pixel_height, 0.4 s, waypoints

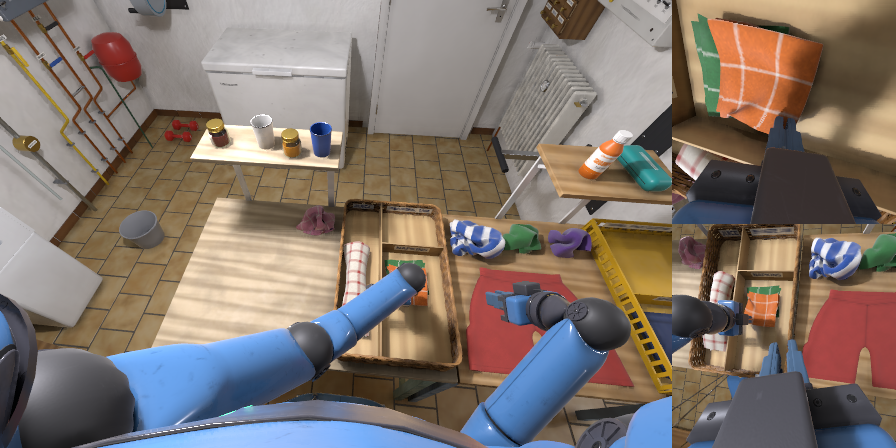R 362 633 250, -13 85 51, 98 5 17, 13. L 187 879 358, 2 98 21, -9 21 -97, 5. Base. Head 6 54. Camera 918, 0 81 58, 100 0 0

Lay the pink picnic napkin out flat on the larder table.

R495297285500501501500 L394295028501500500497 B500500500
